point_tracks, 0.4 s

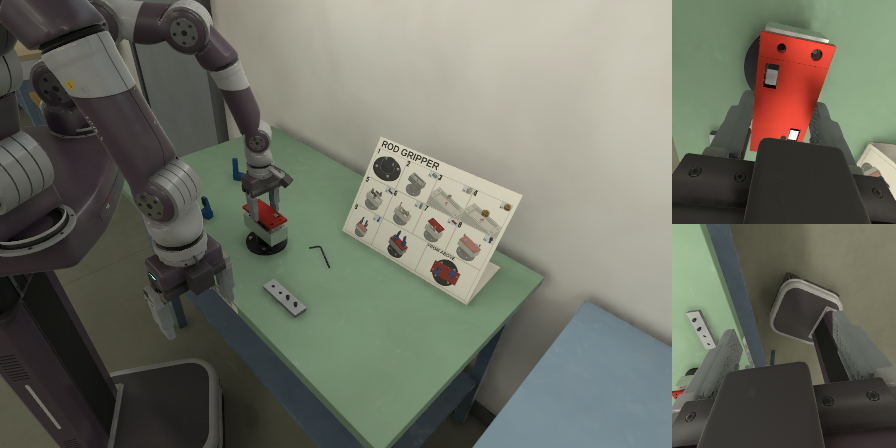R -216 134 655, -3 79 62, -69 43 -58, 94. L -197 -37 1151, -3 78 62, 72 -41 56, 57. Base. Camera 1602, 3 -79 -62
0: (182.5, 251.7, 0.581)
1: (227.7, 289.6, 0.688)
2: (163.3, 329.6, 0.622)
10: (260.1, 172.2, 1.077)
11: (274.7, 204.3, 1.173)
12: (251.8, 215.3, 1.130)
base: (0.000, 0.000, 0.000)

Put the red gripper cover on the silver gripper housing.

0: (182.3, 251.6, 0.581)
1: (227.6, 289.5, 0.688)
2: (163.2, 329.5, 0.622)
10: (260.2, 176.7, 1.085)
11: (273.4, 208.8, 1.178)
12: (253.6, 218.5, 1.141)
